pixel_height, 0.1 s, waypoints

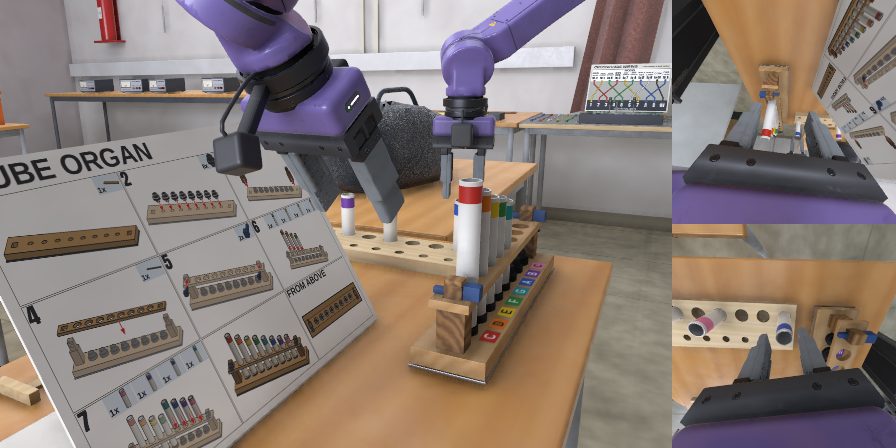R 205 207 934, 0 100 -1, 95 0 -30, 39. L 15 114 498, 37 82 44, -77 0 64, 62. Base. Camera 330, -1 27 96, 100 2 0

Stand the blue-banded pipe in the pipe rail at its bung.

R461199108500500500500 L354196216 B500500500
